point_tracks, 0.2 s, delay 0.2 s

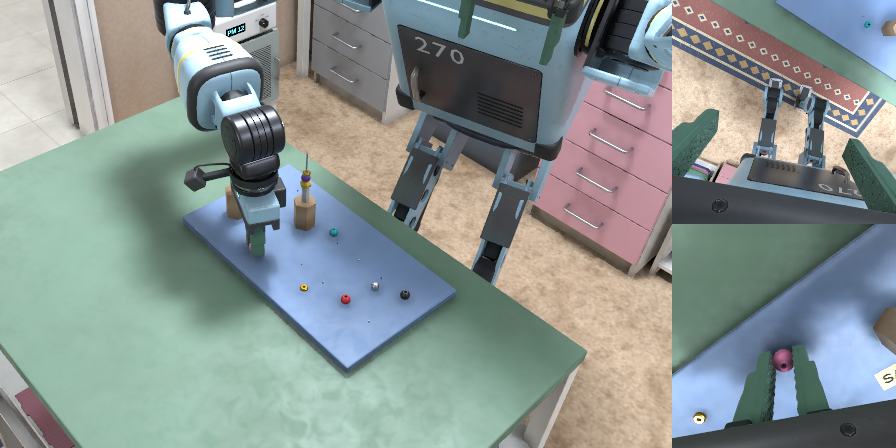R -126 30 1179, -6 74 67, -33 -65 68, 17. L 233 -252 1040, -6 74 67, -85 -39 35, 110. Base. Camera 854, 6 -74 -67
0: (253.0, 183.0, 1.098)
1: (257.5, 250.3, 1.166)
2: (251.3, 234.5, 1.191)
10: (523.7, -45.0, 0.960)
11: (460.9, 26.2, 1.063)
12: (548.9, 54.6, 1.018)
base: (0.000, 0.000, 0.000)

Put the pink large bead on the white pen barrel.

0: (262.3, 141.9, 1.063)
1: (266.1, 210.0, 1.137)
2: (259.7, 202.4, 1.149)
10: (523.7, -45.1, 0.960)
11: (460.9, 26.1, 1.063)
12: (549.0, 54.5, 1.018)
